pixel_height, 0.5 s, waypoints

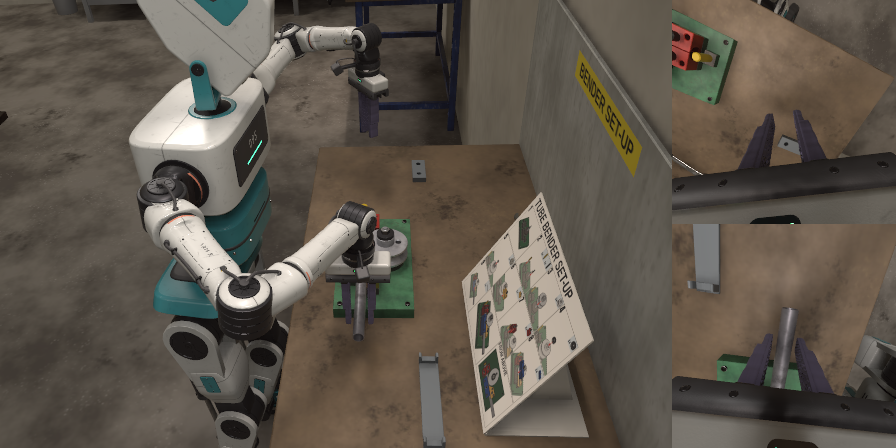R -4 965 939, -1 100 0, -100 -1 6, 36. L 45 829 1514, 1 100 0, -49 0 87, 30. Base. Camera 1038, -3 60 80, 100 6 0

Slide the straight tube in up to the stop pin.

R359319072500500500500 L368129209 B500500500
